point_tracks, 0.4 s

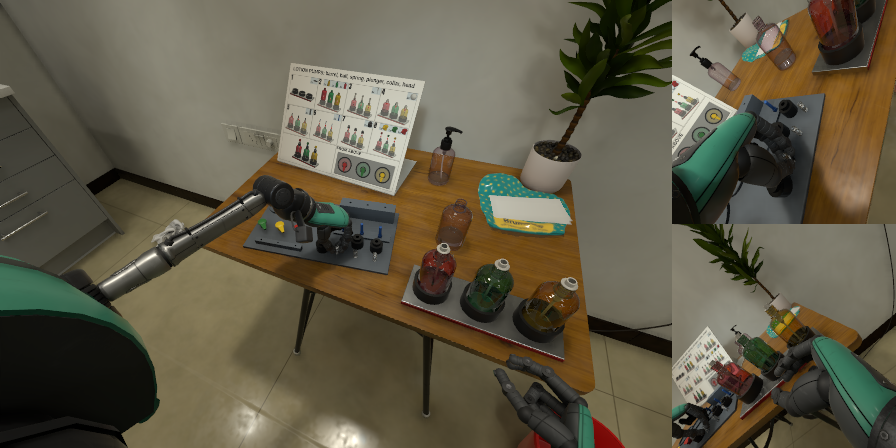R 262 221 446, -50 -48 72, 86 -40 33, 15, tips 15 32 124, 23 61 125, 6 62 125, -10 40 66, -22 39 60. L 0 54 687, 6 70 71, -91 33 -25, 1, tips 15 -39 124, 24 -55 126, 6 -55 125, -10 -40 64, -21 -39 57. Base. Head 27 39. Camera 1303, -5 -71 -71
0: (600.9, 453.2, 0.360)
1: (501.7, 376.7, 0.440)
2: (517.1, 363.8, 0.452)
3: (0.015, 0.032, 0.124)
4: (0.023, 0.061, 0.125)
5: (0.006, 0.062, 0.125)
6: (-0.010, 0.040, 0.066)
7: (-0.022, 0.039, 0.060)
10: (331.6, 208.1, 0.602)
11: (330.9, 248.0, 0.684)
12: (339.3, 244.7, 0.690)
13: (0.015, -0.039, 0.124)
14: (0.024, -0.055, 0.126)
15: (0.006, -0.055, 0.125)
16: (-0.010, -0.040, 0.064)
17: (-0.021, -0.039, 0.057)
base: (0.000, 0.000, 0.000)
head: (0.470, 0.679)

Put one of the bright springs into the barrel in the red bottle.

0: (600.9, 453.4, 0.360)
1: (501.6, 376.9, 0.440)
2: (517.1, 363.8, 0.452)
3: (0.015, 0.031, 0.124)
6: (-0.010, 0.041, 0.066)
7: (-0.021, 0.039, 0.060)
10: (334.1, 199.9, 0.581)
11: (333.7, 242.0, 0.664)
12: (342.1, 238.9, 0.669)
13: (0.015, -0.043, 0.123)
14: (0.024, -0.052, 0.125)
15: (0.006, -0.052, 0.124)
16: (-0.010, -0.041, 0.062)
17: (-0.021, -0.040, 0.055)
